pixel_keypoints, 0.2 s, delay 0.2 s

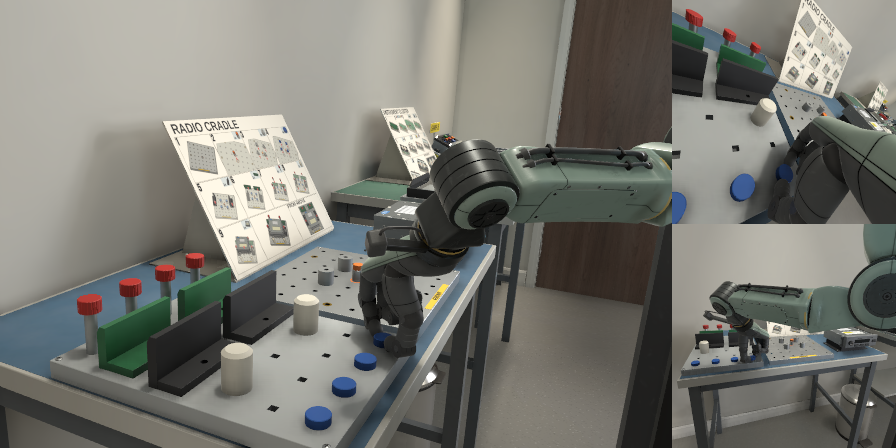R 63 155 696, -4 97 24, -35 -24 90, 10, tips 22 35 128, 24 76 130, 8 52 85, -13 48 74. Base. Camera 1157, 5 -97 -24

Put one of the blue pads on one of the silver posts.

R555544500551683506545672493t501503499i501496500m500500495r500501496 B500500500
